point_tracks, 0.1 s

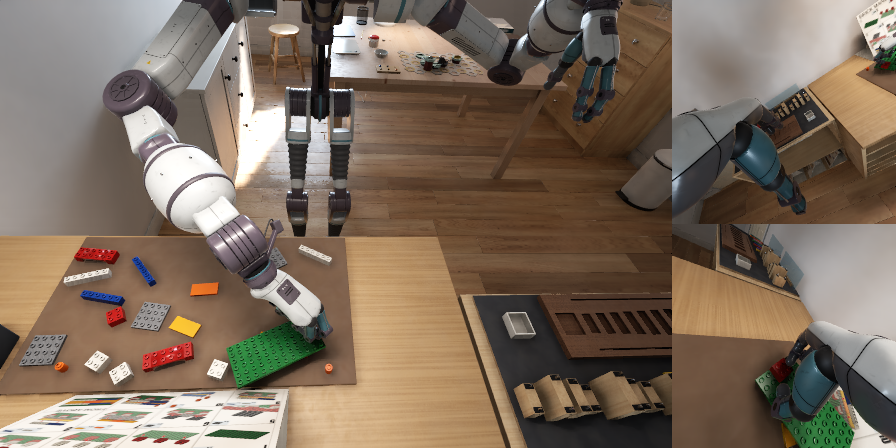R -76 225 721, -3 69 73, 83 43 -36, 20, tips 24 30 133, 25 87 135, 9 54 93. L 531 -293 755, -6 67 74, -6 -75 66, 119, tips 21 13 152, 30 -130 154, 6 -130 154. Base. Camera 748, 6 -67 -74
0: (297.8, 296.7, 0.634)
1: (293.3, 320.1, 0.729)
2: (307.8, 330.0, 0.714)
3: (0.024, 0.030, 0.133)
4: (0.025, 0.087, 0.135)
5: (0.009, 0.054, 0.093)
10: (598.8, 40.3, 0.666)
11: (549.6, 82.6, 0.801)
12: (581.4, 112.1, 0.709)
13: (0.021, 0.013, 0.152)
14: (0.030, -0.130, 0.154)
15: (0.006, -0.130, 0.154)
base: (0.000, 0.000, 0.000)

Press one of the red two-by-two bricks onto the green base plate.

0: (297.7, 306.1, 0.626)
1: (293.1, 329.9, 0.718)
2: (309.5, 336.7, 0.709)
4: (0.025, 0.085, 0.135)
5: (0.009, 0.055, 0.092)
10: (598.7, 40.9, 0.666)
11: (549.5, 83.0, 0.802)
12: (581.2, 112.6, 0.710)
